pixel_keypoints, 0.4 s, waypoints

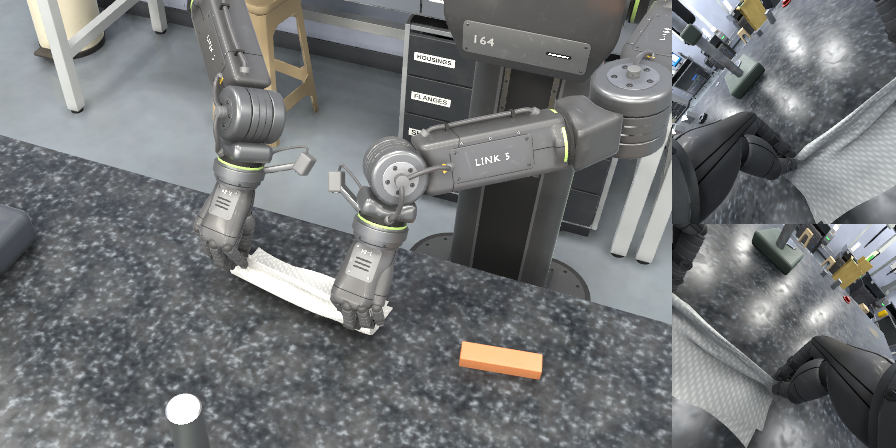R -127 48 1082, 8 61 79, -48 71 -51, 0, tips 12 33 105, 18 41 105, 5 42 105, -11 38 102, -23 39 92. L 24 113 1020, 8 62 78, 47 -71 52, 0, tips 13 -32 105, 18 -43 106, 4 -41 106, -11 -38 103, -23 -40 92. Camera 836, 0 -72 -70

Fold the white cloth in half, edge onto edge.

R398411484420488489410508487t504525488i497485493m499492496r500501501l500500500 L524503490535577493528596494t503474488i498516493m500507496l500500500
